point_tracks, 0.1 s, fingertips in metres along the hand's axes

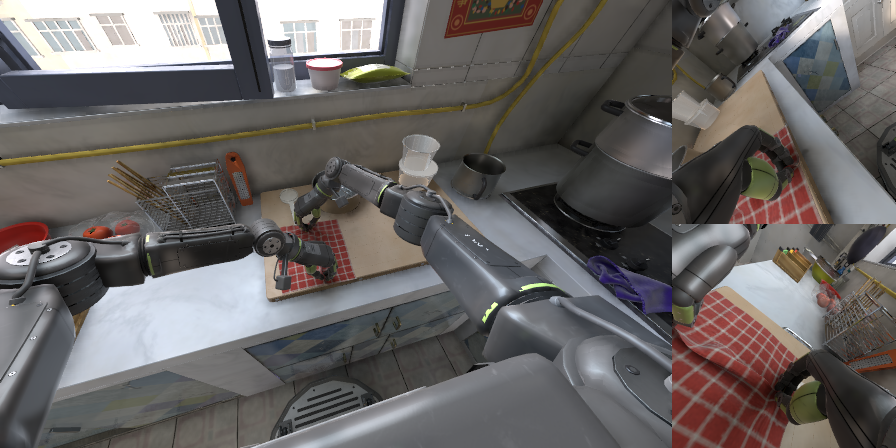R -90 10 752, -1 67 74, -97 18 -17, 0, tips 16 45 122, 22 57 125, 6 53 123, -10 43 56, -22 41 51. L -38 146 629, 2 66 75, -96 21 -16, 0, tips 17 -45 122, 23 -60 125, 7 -57 124, -10 -43 56, -22 -42 51. Base. Head -15 48. Camera 605, 0 -67 -74
0: (305.1, 199.0, 0.663)
1: (311.2, 225.4, 0.754)
2: (305.3, 226.4, 0.750)
3 thumb: (0.016, 0.045, 0.122)
4 index: (0.022, 0.057, 0.125)
5 middle: (0.006, 0.053, 0.123)
6 ring: (-0.010, 0.043, 0.056)
7 little: (-0.022, 0.041, 0.051)
10: (318.0, 250.7, 0.539)
11: (317.9, 276.0, 0.627)
12: (324.8, 274.2, 0.630)
13 thumb: (0.017, -0.045, 0.122)
14 index: (0.023, -0.060, 0.125)
15 middle: (0.007, -0.057, 0.124)
16 ring: (-0.010, -0.043, 0.056)
17 little: (-0.022, -0.042, 0.051)
base: (0.000, 0.000, 0.000)
head: (-0.262, 0.837)

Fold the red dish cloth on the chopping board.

0: (305.1, 199.5, 0.665)
1: (311.2, 225.7, 0.755)
2: (305.3, 226.8, 0.752)
3 thumb: (0.019, 0.071, 0.108)
4 index: (0.020, 0.042, 0.118)
5 middle: (0.005, 0.042, 0.117)
6 ring: (-0.011, 0.043, 0.056)
7 little: (-0.021, 0.041, 0.052)
10: (317.4, 250.6, 0.538)
11: (317.2, 275.9, 0.626)
12: (324.1, 274.1, 0.629)
13 thumb: (0.016, -0.041, 0.122)
14 index: (0.023, -0.058, 0.124)
15 middle: (0.006, -0.059, 0.124)
16 ring: (-0.010, -0.041, 0.060)
17 little: (-0.021, -0.040, 0.055)
head: (-0.264, 0.837)
